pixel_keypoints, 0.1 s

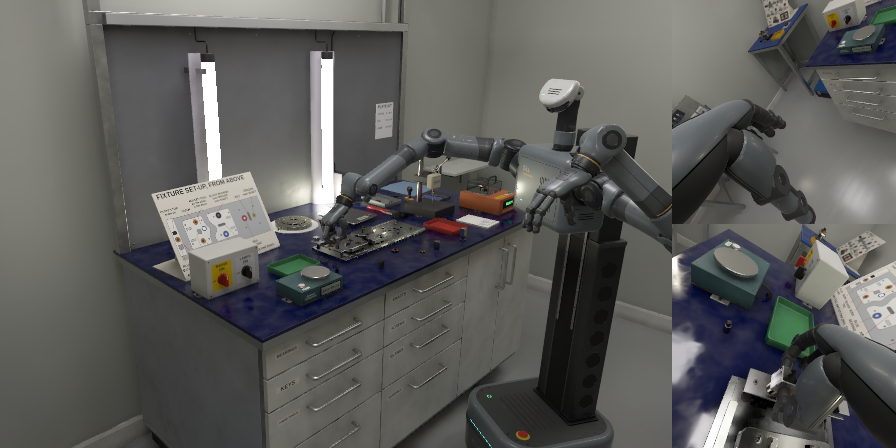R -2 67 1922, 8 97 24, -85 19 -48, 6, tips 16 30 107, 25 61 109, 6 45 63, -14 43 56. L 509 -4 1299, 0 95 32, 97 -8 24, 96, tips 17 13 122, 29 -106 123, 6 -107 125, -18 -107 121. Base. Camera 733, 0 -95 -32

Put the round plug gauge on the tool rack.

R498478500501527499496528501t503513494i499488493m500500500r500500500 L718423500 B500500500
